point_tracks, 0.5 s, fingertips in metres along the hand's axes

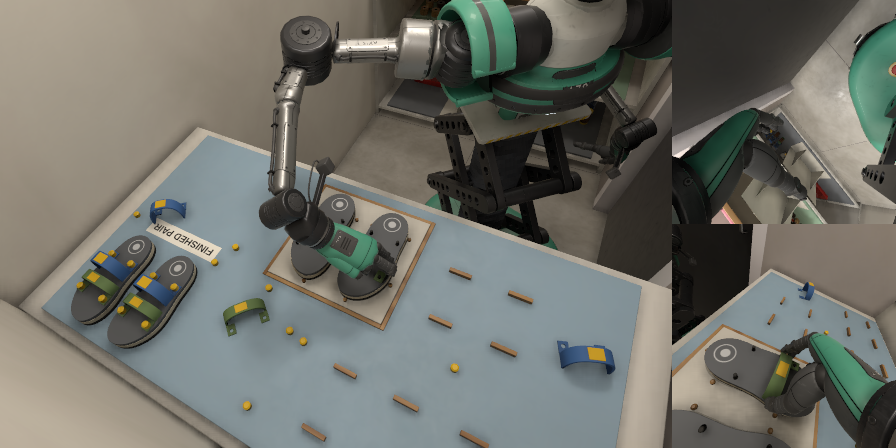R 61 64 789, 25 33 91, 87 34 -36, 75, tips 16 4 125, 23 95 128, 6 93 126, -10 43 56, -22 42 50. L 756 -213 1214, -30 -20 93, -88 -33 -35, 96, tips 15 12 123, 21 -106 124, 4 -106 125, -13 -107 122, -28 -104 102. Base. Camera 1596, -10 -57 -81
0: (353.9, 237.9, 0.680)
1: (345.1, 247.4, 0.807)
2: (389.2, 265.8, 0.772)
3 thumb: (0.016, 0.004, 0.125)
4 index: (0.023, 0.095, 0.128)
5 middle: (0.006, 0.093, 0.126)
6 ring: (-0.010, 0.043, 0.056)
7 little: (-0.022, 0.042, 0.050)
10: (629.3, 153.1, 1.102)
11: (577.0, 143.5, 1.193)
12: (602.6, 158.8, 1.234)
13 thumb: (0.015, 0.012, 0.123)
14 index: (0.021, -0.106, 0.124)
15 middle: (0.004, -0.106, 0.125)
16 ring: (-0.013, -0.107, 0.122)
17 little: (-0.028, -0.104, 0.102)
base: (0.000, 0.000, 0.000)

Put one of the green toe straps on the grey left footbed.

0: (354.2, 239.4, 0.682)
1: (348.7, 250.1, 0.806)
2: (385.7, 265.6, 0.777)
3 thumb: (0.013, 0.016, 0.125)
4 index: (0.024, 0.094, 0.128)
5 middle: (0.006, 0.082, 0.125)
6 ring: (-0.010, 0.043, 0.055)
7 little: (-0.021, 0.041, 0.051)
10: (629.3, 153.1, 1.102)
11: (577.0, 143.6, 1.193)
12: (602.6, 158.9, 1.234)
